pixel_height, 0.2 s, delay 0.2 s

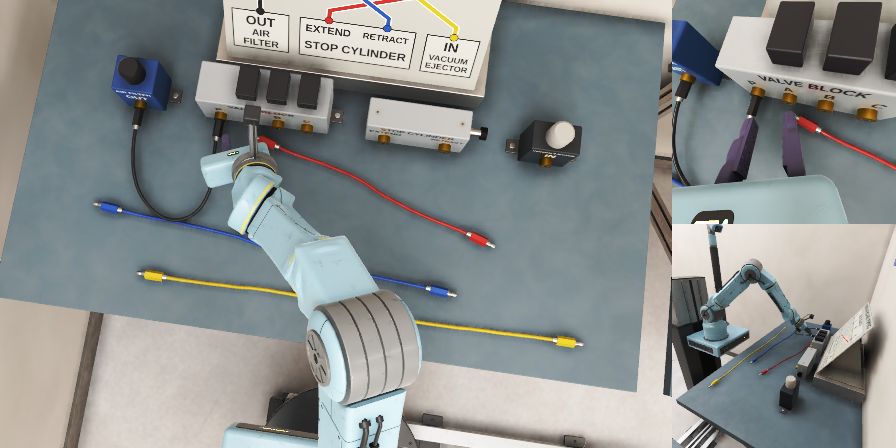R -146 1023 292, -20 64 74, 97 1 25, 30. Camera 1105, 0 99 14, 100 0 0

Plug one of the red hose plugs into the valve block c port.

R273142076504465501500
